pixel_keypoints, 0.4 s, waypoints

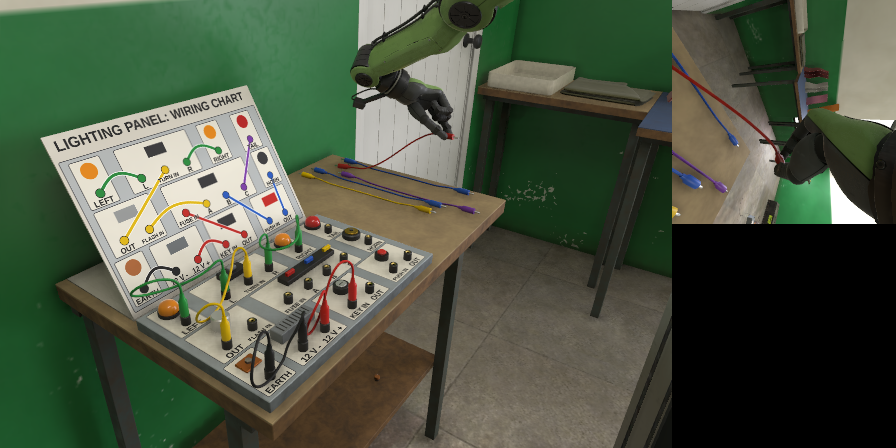R 239 -200 1143, 56 82 -11, 66 -36 66, 0, tips 15 37 124, 16 59 126, 7 45 63, -10 43 55. Camera 1332, 1 -88 -47

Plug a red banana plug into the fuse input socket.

R576294496606360499609358495t501513496i502486495m500500500r500500500
